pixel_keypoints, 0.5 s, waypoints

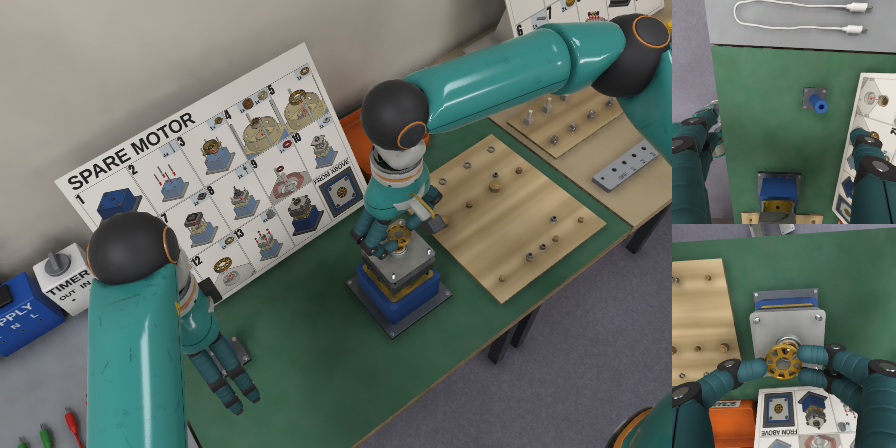R 88 17 740, 11 55 83, -82 53 -24, 26, tips 0 -23 129, 12 19 130, -12 20 131. L -149 156 652, 11 56 82, -56 -64 52, 126, tips 0 76 146, 12 -74 147, -12 -74 147. Base. Camera 778, -11 -56 -82

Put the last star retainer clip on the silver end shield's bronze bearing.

R558448504568517501550534506t500503499i500497499m500498499 L346623501355623499407754503t500500500i500500500m500500500 B500500500
